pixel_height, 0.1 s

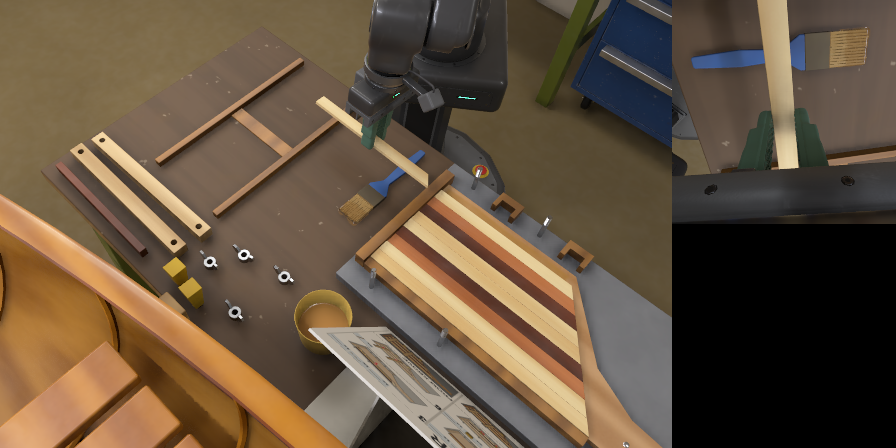R 75 765 640, -7 100 -6, -69 -10 -72, 18. Base. Camera 846, 2 85 53, 100 -2 0

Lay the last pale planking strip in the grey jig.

R403151081497499502482 B500500500
